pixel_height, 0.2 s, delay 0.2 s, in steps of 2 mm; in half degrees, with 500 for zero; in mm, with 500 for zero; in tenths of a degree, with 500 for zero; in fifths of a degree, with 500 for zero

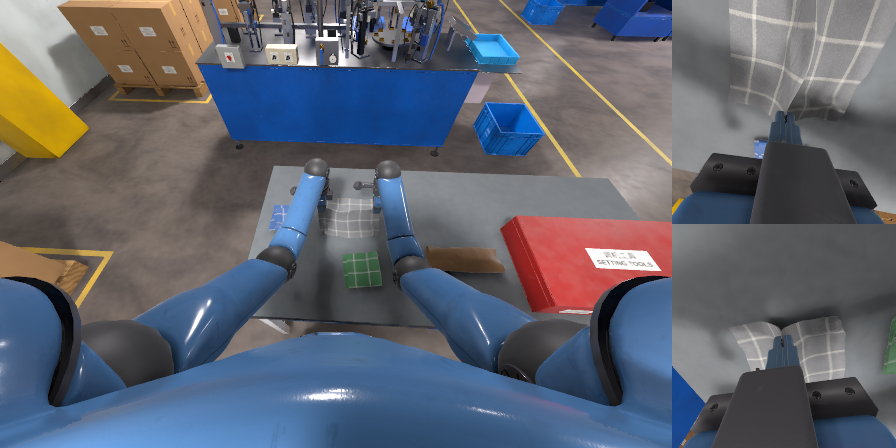R 161 728 522, 0 100 8, -4 8 -100, 2. L -57 727 530, 1 100 8, -3 8 -100, 2. Base. Head 0 58. Camera 1582, 0 85 53, 100 0 0

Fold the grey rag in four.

R377202449511500499499 L320201448510500500499 B500500500
